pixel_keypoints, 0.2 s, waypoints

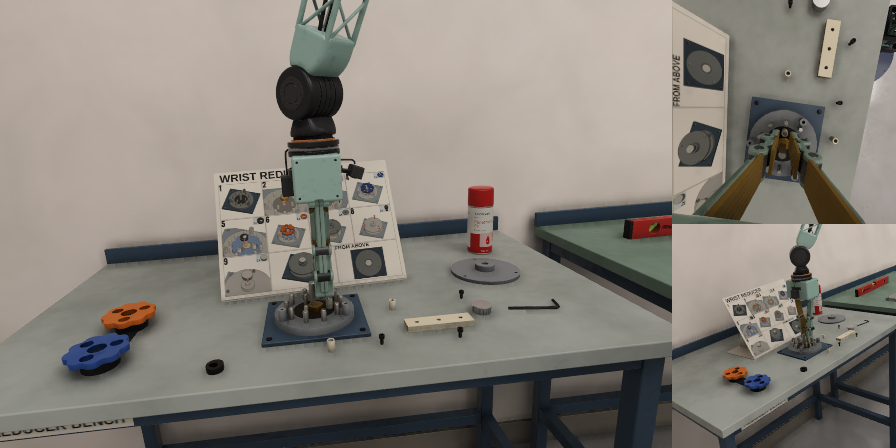R -23 109 764, 6 97 25, 9 24 -97, 20. Base. Camera 367, -6 -97 -25

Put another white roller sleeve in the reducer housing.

R481471490485559491486571490 B500500500
